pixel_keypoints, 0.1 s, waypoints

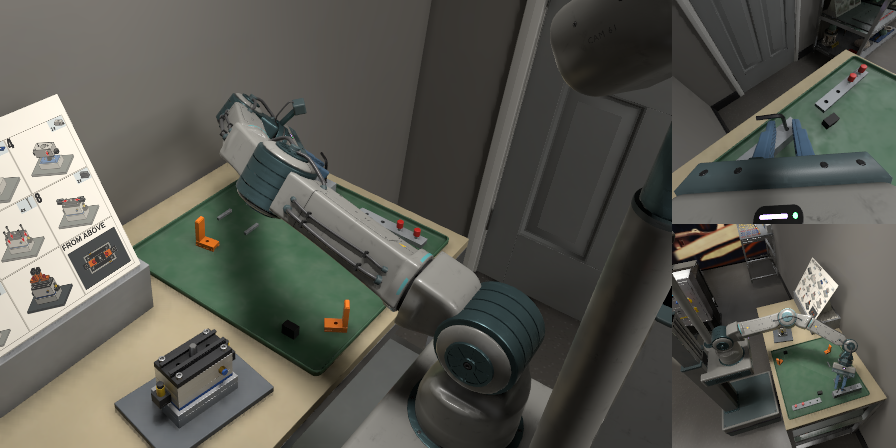R -34 -116 1510, 67 40 62, 31 61 -73, 22. Base. Camera 922, 8 -78 -62

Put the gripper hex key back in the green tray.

R442376499481412494484420505 B500500500
